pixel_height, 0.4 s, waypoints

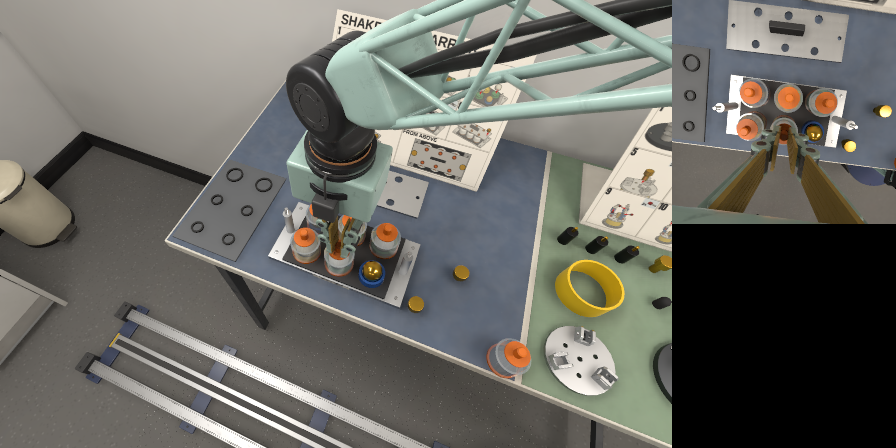R 6 579 308, 0 100 0, 92 0 -39, 15. Base. Camera 680, 0 86 52, 100 0 0

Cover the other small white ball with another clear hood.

R338242100500500500514
